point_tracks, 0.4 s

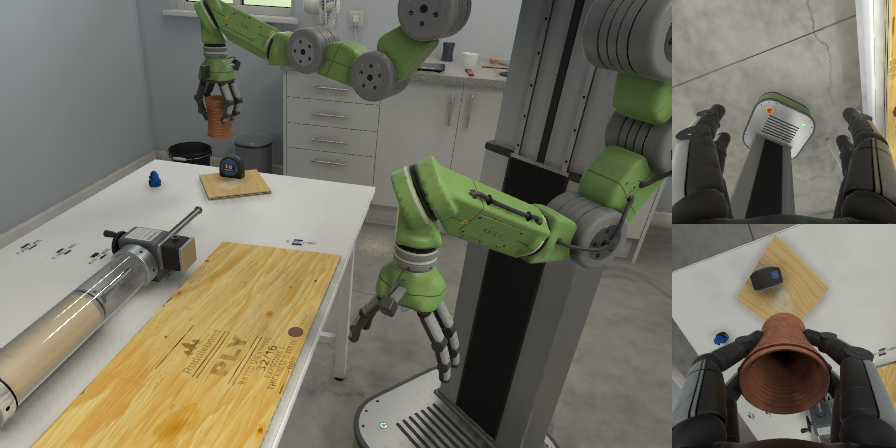R -315 -294 1304, -5 89 45, 89 24 -39, 40, tips 18 -28 146, 18 28 146, -18 28 146, -18 -28 146. L 101 185 725, -4 89 45, -84 -27 46, 126, tips 18 74 147, 18 -74 147, -18 -74 147, -18 74 147. Camera 567, 5 -89 -45
0: (215.4, 68.3, 1.250)
1: (209.6, 112.5, 1.315)
2: (227.2, 116.0, 1.292)
3: (0.018, -0.028, 0.146)
4: (0.018, 0.028, 0.146)
5: (-0.018, 0.028, 0.146)
6: (-0.018, -0.028, 0.146)
10: (411.0, 278.7, 0.671)
11: (359.8, 327.6, 0.759)
12: (448.1, 365.8, 0.691)
13: (0.018, 0.074, 0.147)
14: (0.018, -0.074, 0.147)
15: (-0.018, -0.074, 0.147)
16: (-0.018, 0.074, 0.147)

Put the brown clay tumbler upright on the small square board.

0: (216.4, 85.8, 1.270)
1: (212.8, 128.9, 1.333)
2: (225.9, 131.7, 1.315)
3: (0.018, -0.017, 0.143)
4: (0.019, 0.011, 0.141)
5: (-0.017, 0.010, 0.141)
6: (-0.017, -0.011, 0.142)
10: (407.7, 304.6, 0.690)
11: (358.1, 349.3, 0.778)
12: (443.8, 388.7, 0.710)
